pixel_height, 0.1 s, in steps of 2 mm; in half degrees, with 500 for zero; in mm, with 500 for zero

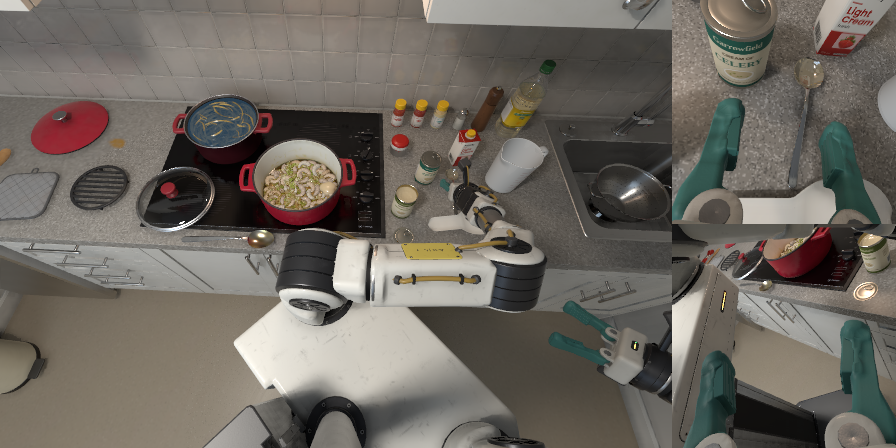R 375 514 83, -71 32 63, 70 32 63, 72. L 349 733 513, 5 62 78, 100 0 -6, 52. Camera 1765, 0 89 46, 100 0 0

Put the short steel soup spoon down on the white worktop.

R565323626500500500500 L449185533501499500510
